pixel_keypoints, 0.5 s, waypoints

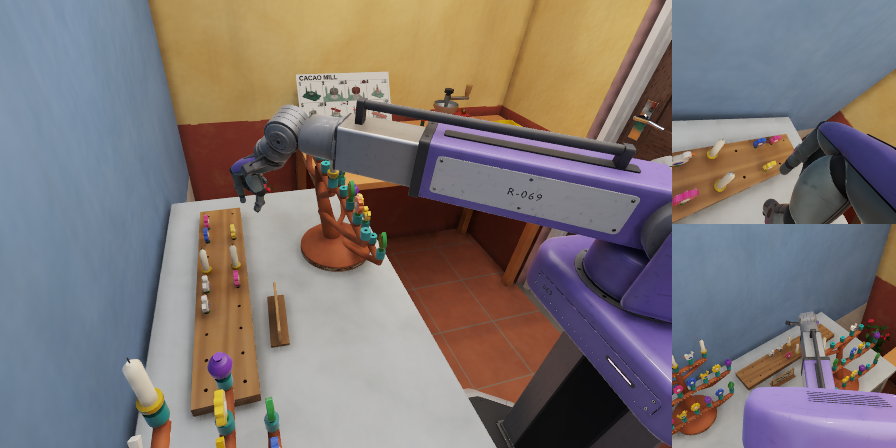R -193 -49 797, -6 79 61, -78 -42 46, 15, tips 15 24 122, 15 71 123, 6 36 87, -9 31 78, -18 32 70. Base. Camera 1468, 4 -80 -60

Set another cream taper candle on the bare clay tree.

R389466578400534569390521574t501501499i500500500m500499500r500500499l500500500 B500500500
